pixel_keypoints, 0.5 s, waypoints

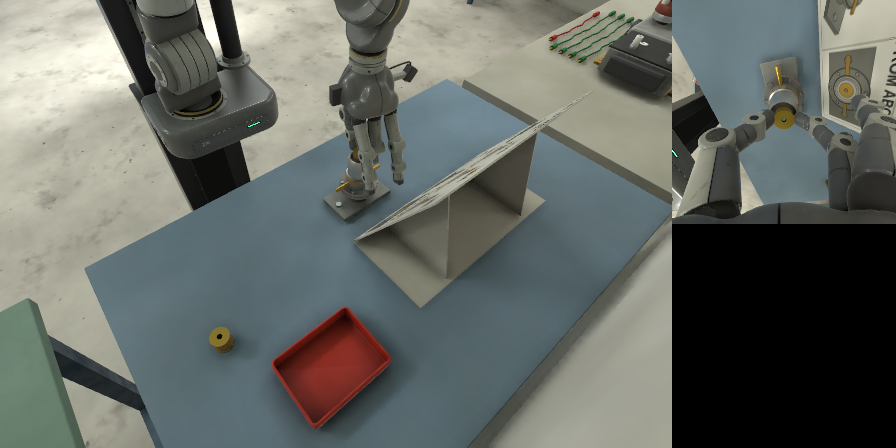R 49 -150 720, 0 61 80, 43 72 -55, 24, tips 0 -24 176, 30 96 176, 0 23 178, -30 94 176. Camera 631, 1 -60 -80

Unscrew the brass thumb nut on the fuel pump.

R527306501517385486531387517t500509497i500500500m500485495r500500500
